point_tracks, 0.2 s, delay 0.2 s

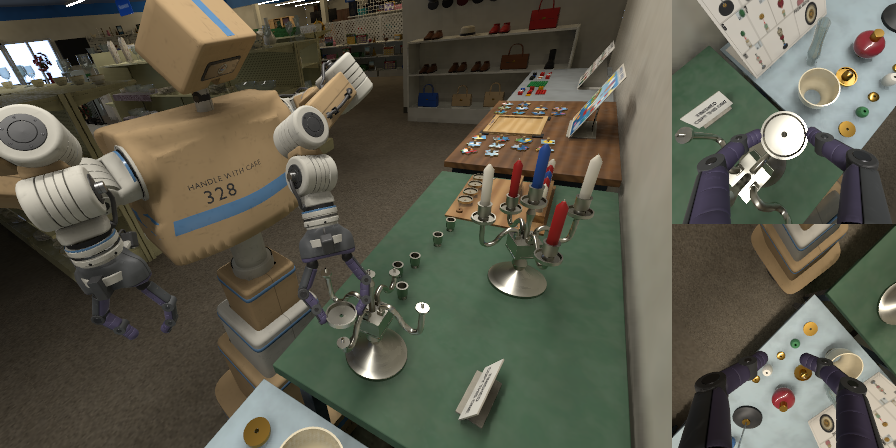R -300 166 517, 13 84 53, 98 -18 5, 36, tips 0 -27 146, 0 26 146. L 8 148 550, 21 98 4, -97 21 -11, 46, tips 0 32 146, 0 -31 146. Base. Camera 637, -12 -84 -53
0: (110.1, 269.8, 0.454)
1: (129.3, 330.8, 0.516)
2: (164.9, 324.0, 0.518)
3: (0.000, -0.027, 0.146)
4: (0.000, 0.026, 0.146)
10: (325.0, 241.1, 0.545)
11: (320.7, 314.7, 0.546)
12: (358.7, 305.3, 0.553)
13: (0.000, 0.032, 0.146)
14: (0.000, -0.031, 0.146)
base: (0.000, 0.000, 0.000)

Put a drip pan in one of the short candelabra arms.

0: (110.0, 269.9, 0.454)
1: (129.2, 330.9, 0.515)
2: (164.8, 324.1, 0.518)
4: (0.000, 0.027, 0.146)
10: (325.6, 263.0, 0.564)
11: (325.5, 333.3, 0.565)
12: (354.3, 326.2, 0.570)
13: (0.000, 0.020, 0.143)
14: (0.000, -0.015, 0.143)
